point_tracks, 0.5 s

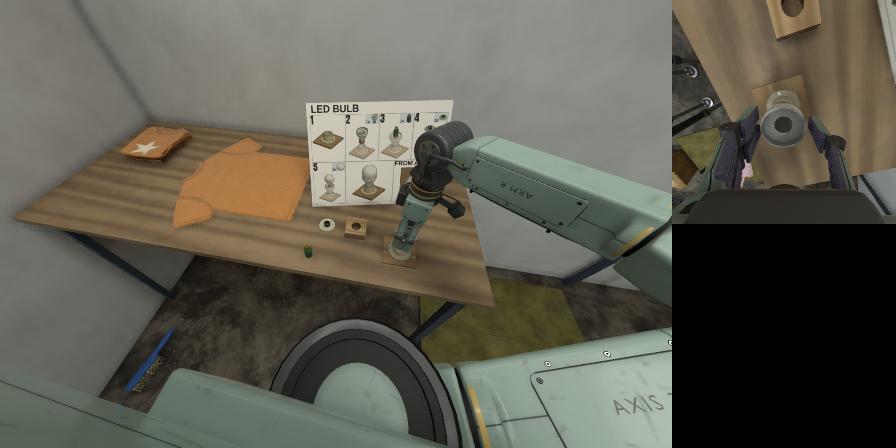R 178 25 566, 0 63 78, 47 -69 56, 63. Base. Camera 541, 0 -63 -78
0: (419.5, 199.3, 0.472)
1: (400.3, 245.2, 0.542)
2: (410.0, 221.7, 0.589)
base: (0.000, 0.000, 0.000)

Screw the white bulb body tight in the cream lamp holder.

0: (418.9, 199.0, 0.472)
1: (417.0, 244.4, 0.544)
2: (393.8, 222.2, 0.587)
